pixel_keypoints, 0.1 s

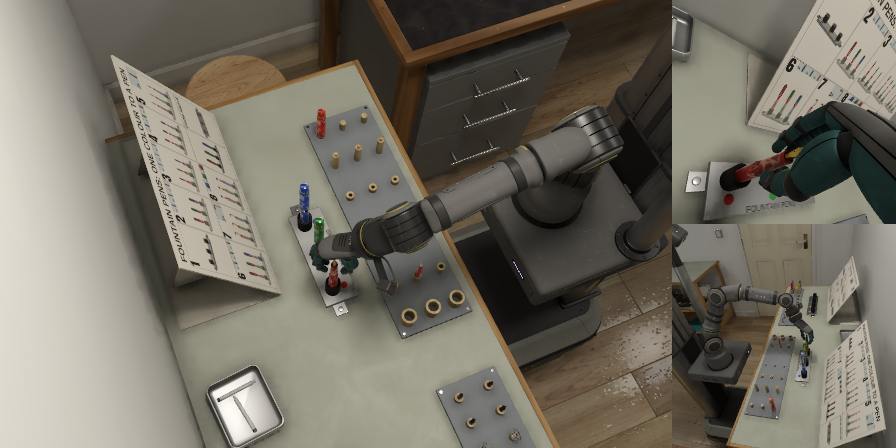R -3 75 1275, -1 44 90, -97 -22 9, 21, tips 13 23 104, 18 56 105, 4 56 106. Base. Camera 2148, 3 -43 -90

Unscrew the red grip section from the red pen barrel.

R499521498505576495489552502t500500500i500500500m500500500 B500500500
